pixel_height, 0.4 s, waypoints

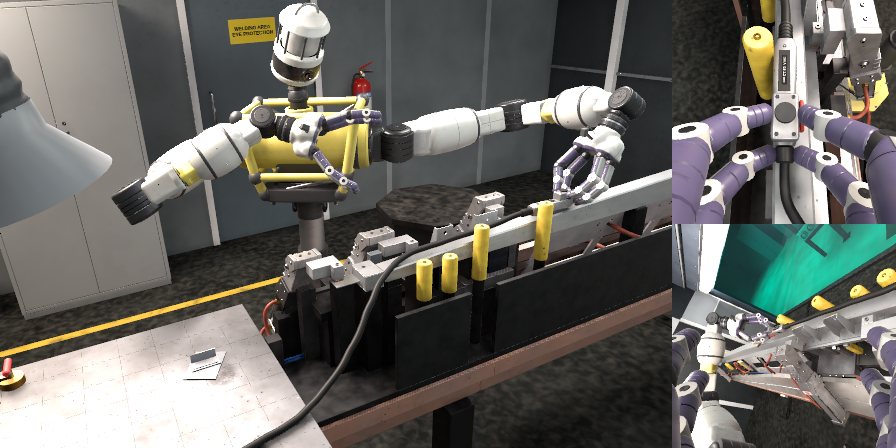R 64 460 1627, 93 28 -24, -36 83 -43, 202, tips 30 -117 235, 29 117 235, -29 117 234, -29 -116 235. L 744 646 1661, -54 81 -23, -42 -2 91, 27, tips 29 27 234, 29 -25 234, -29 -21 233, -29 24 233. Camera 938, -2 40 92, 100 5 0

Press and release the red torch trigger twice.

R363151478t500500500m500500500 L569194287501500499485t500477490i500536482m500528489r500468486
